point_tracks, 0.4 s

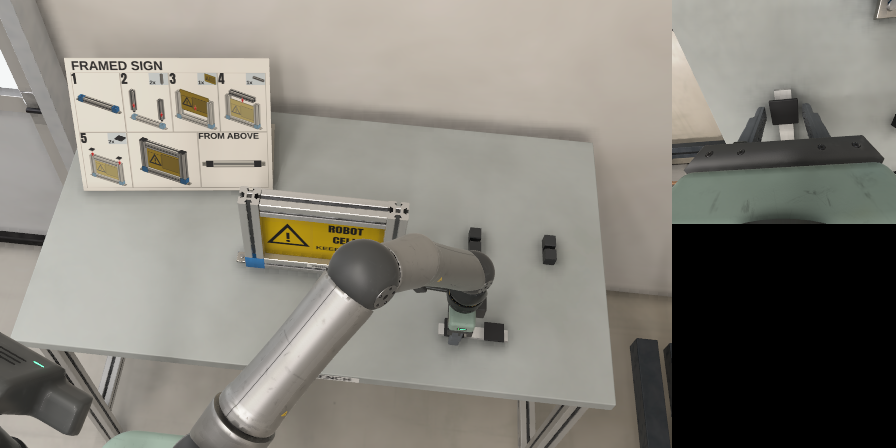R 237 204 1594, -2 53 84, 11 -84 53, 52. Camera 1475, 2 -54 -84
0: (462.6, 297.9, 1.493)
1: (452.9, 341.7, 1.575)
2: (454.0, 309.1, 1.613)

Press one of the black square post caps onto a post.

0: (462.8, 297.7, 1.494)
1: (453.2, 336.2, 1.582)
2: (453.9, 314.1, 1.608)
